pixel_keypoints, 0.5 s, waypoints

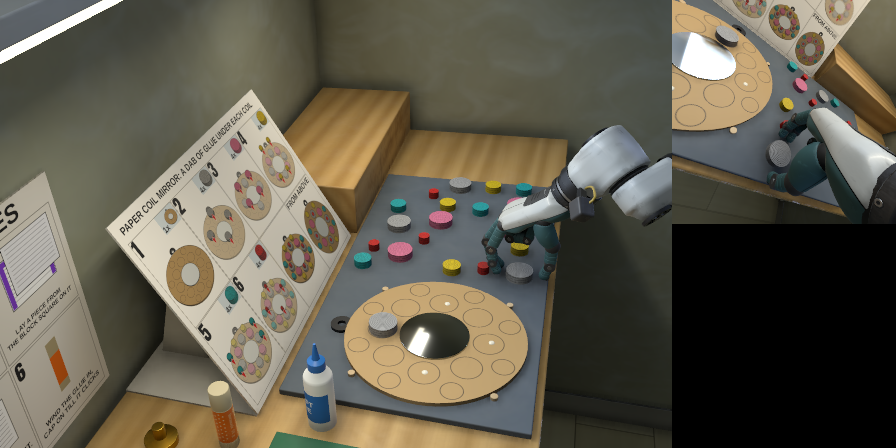R 281 66 1101, 7 85 53, -90 -17 40, 54, tips 15 13 124, 24 82 125, 7 81 125, -10 40 66, -22 39 59. Base. Camera 684, -7 -85 -53

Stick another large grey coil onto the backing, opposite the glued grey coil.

R688462500704570502662557498t500505500i500495500m500495500r500500500l500500500 B500500500
